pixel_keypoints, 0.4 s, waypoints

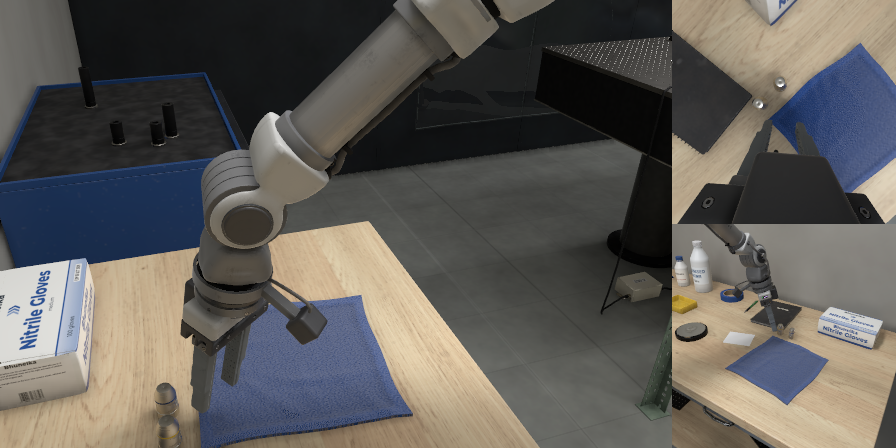R -126 170 618, -21 78 59, 54 -41 74, 34. Camera 518, 0 -88 -48

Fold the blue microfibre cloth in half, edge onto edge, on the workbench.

R396690543366822539400773537
